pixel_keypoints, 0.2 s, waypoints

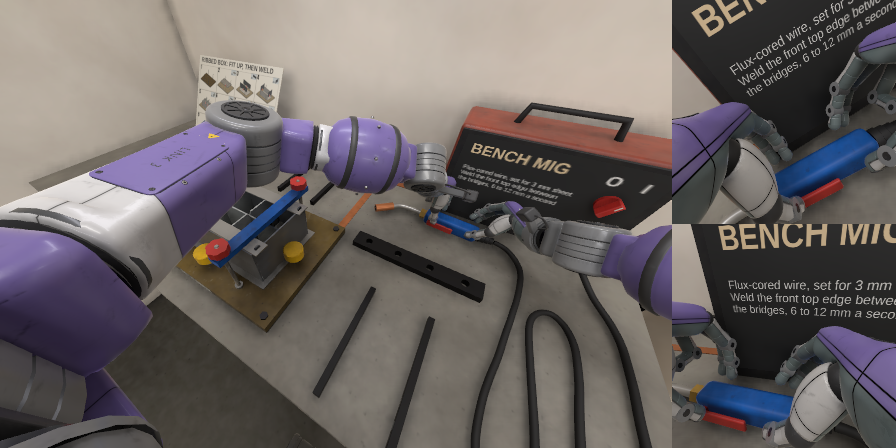R 331 5 549, -44 26 86, 57 -66 49, 46, tips 15 18 124, 23 75 126, 4 83 128, -10 40 66. L 258 -29 582, 17 67 72, -57 66 -48, 43, tips 15 -20 124, 23 -75 125, 6 -80 125, -10 -40 63. Base. Camera 439, 0 -70 -71

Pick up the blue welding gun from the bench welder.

R695480502633514508640489499t500500500i500500500m502493498r500500500 L608423497595494498605467502t500507501i500495501m500500500r500500503 B500500500
